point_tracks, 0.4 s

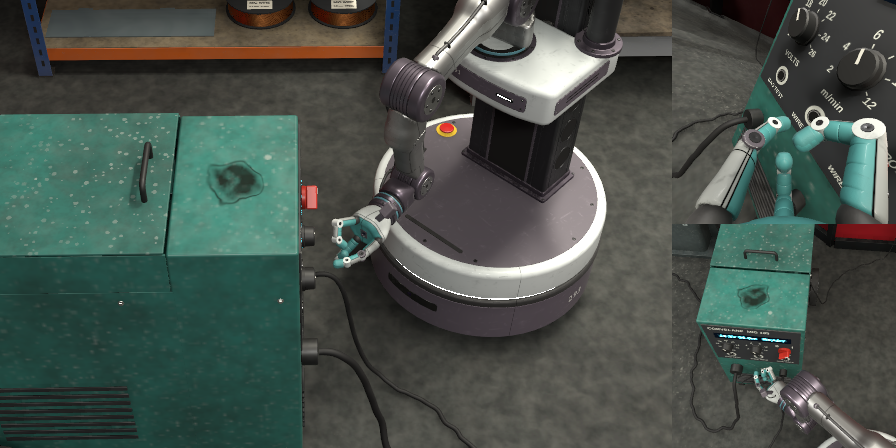R 4 67 1865, -60 66 -45, -80 -44 42, 9, tips 0 1 123, 14 8 91, -14 8 91. Camera 1888, 1 -69 -73
0: (377.2, 216.0, 1.919)
1: (344.0, 264.7, 1.859)
2: (331.0, 257.3, 1.871)
3: (0.000, 0.001, 0.123)
4: (0.014, 0.008, 0.091)
5: (-0.014, 0.008, 0.091)

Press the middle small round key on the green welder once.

0: (393.6, 211.0, 1.914)
1: (364.5, 263.8, 1.860)
2: (351.0, 257.0, 1.871)
3: (0.000, 0.000, 0.123)
